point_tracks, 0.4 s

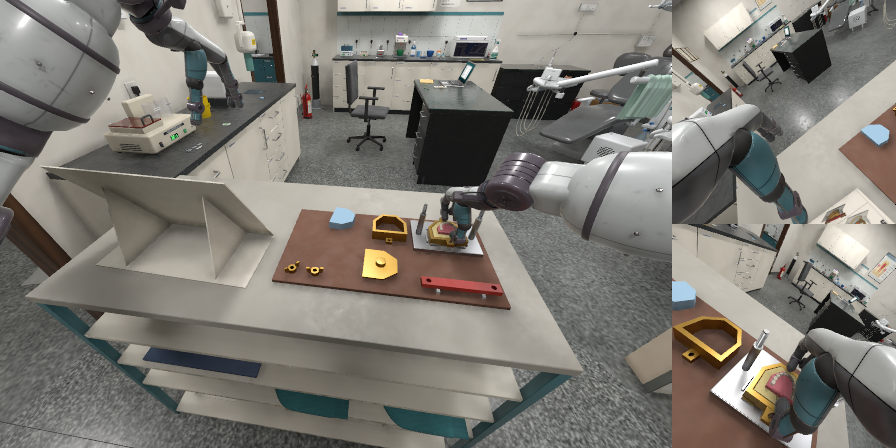R 312 13 710, -3 75 66, 2 -65 76, 32, tips 23 22 134, 24 93 135, 9 55 87. L -268 -263 581, 0 78 63, -29 60 -75, 119, tips 21 14 152, 30 -130 154, 6 -130 154. Camera 508, 0 -78 -63
0: (462.9, 191.5, 0.632)
1: (450.5, 234.1, 0.691)
2: (444.8, 221.6, 0.730)
3: (0.023, 0.022, 0.134)
4: (0.024, 0.093, 0.135)
5: (0.009, 0.055, 0.087)
10: (199.1, 42.4, 0.505)
11: (195.4, 115.9, 0.529)
12: (234.5, 99.6, 0.633)
13: (0.021, 0.014, 0.152)
14: (0.030, -0.130, 0.154)
15: (0.006, -0.130, 0.154)

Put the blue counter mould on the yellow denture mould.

0: (468.4, 176.5, 0.604)
1: (454.9, 221.9, 0.664)
2: (448.9, 209.9, 0.702)
3: (0.025, 0.024, 0.134)
5: (0.009, 0.054, 0.092)
10: (198.7, 42.2, 0.505)
11: (195.1, 115.8, 0.529)
12: (234.2, 99.5, 0.632)
